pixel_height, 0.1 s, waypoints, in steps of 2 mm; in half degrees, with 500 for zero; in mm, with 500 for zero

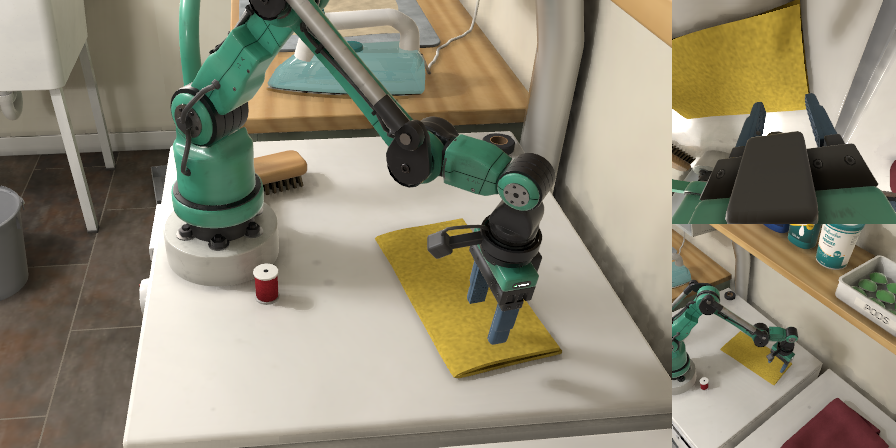R 165 517 582, -4 99 14, 25 15 -96, 46. Camera 1428, 1 57 82, 100 -1 0

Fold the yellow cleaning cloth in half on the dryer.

R502328445502497500500
